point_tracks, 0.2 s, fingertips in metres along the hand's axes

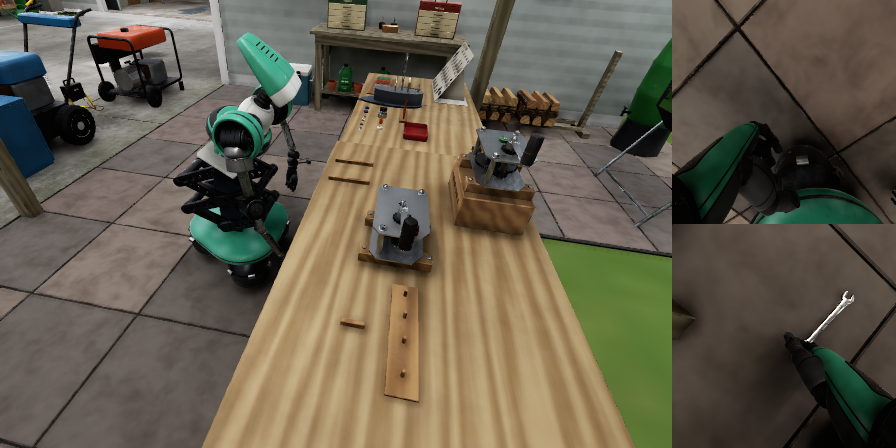R -218 298 1822, 12 13 98, -5 99 -13, 27, tips 55 104 74, 26 140 101, 3 151 105, -17 145 97, -40 123 85. L -283 -216 2140, -18 90 -39, -4 -41 -91, 21, tips 17 -22 107, 17 -72 108, 6 -44 74, -10 -40 66, -22 -39 59. Base. Camera 1447, 5 -78 -62
0: (289.0, 278.9, 1.704)
1: (295.0, 273.9, 1.825)
2: (294.4, 282.6, 1.819)
3 thumb: (0.055, 0.104, 0.074)
4 index: (0.026, 0.140, 0.101)
5 middle: (0.003, 0.151, 0.105)
6 ring: (-0.017, 0.145, 0.097)
7 little: (-0.040, 0.123, 0.085)
10: (294.7, 173.0, 2.187)
11: (289.8, 187.4, 2.121)
12: (290.8, 190.6, 2.159)
13 thumb: (0.017, -0.022, 0.107)
14 index: (0.017, -0.072, 0.108)
15 middle: (0.006, -0.044, 0.074)
16 ring: (-0.010, -0.040, 0.066)
17 little: (-0.022, -0.039, 0.059)
base: (0.000, 0.000, 0.000)

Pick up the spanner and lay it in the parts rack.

0: (288.4, 279.1, 1.704)
1: (294.5, 273.0, 1.825)
2: (294.0, 282.1, 1.820)
4 index: (0.027, 0.143, 0.097)
5 middle: (0.006, 0.155, 0.100)
10: (294.7, 173.0, 2.187)
11: (289.8, 187.4, 2.121)
12: (290.9, 190.5, 2.158)
14 index: (0.016, -0.072, 0.108)
17 little: (-0.021, -0.039, 0.059)
